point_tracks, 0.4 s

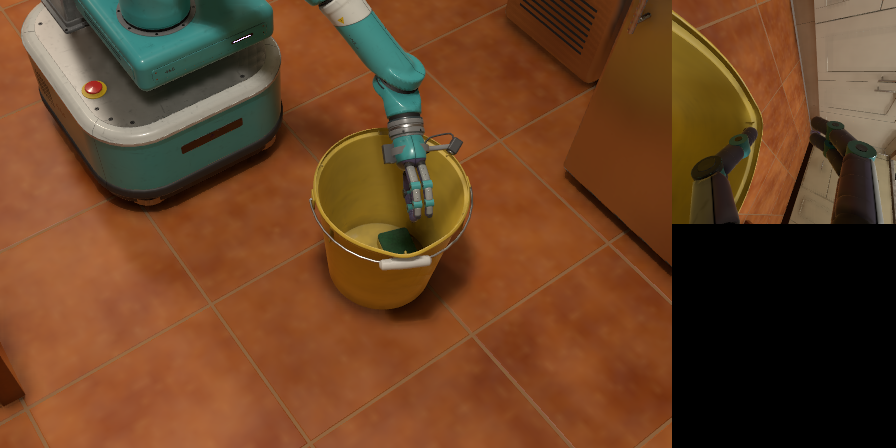R 134 -19 1352, 13 99 -8, 12 -10 -99, 53, tips 0 -34 122, 10 33 123, -10 33 123. Camera 1417, 4 -57 -82
0: (406.8, 139.4, 1.362)
1: (412.1, 213.5, 1.388)
2: (422.0, 208.5, 1.316)
3: (0.000, -0.034, 0.122)
4: (0.010, 0.033, 0.123)
5: (-0.010, 0.033, 0.123)

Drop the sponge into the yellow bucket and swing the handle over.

0: (406.3, 133.6, 1.357)
1: (411.1, 208.1, 1.388)
2: (421.7, 203.0, 1.309)
3: (0.000, -0.038, 0.122)
4: (0.010, 0.037, 0.123)
5: (-0.010, 0.037, 0.123)
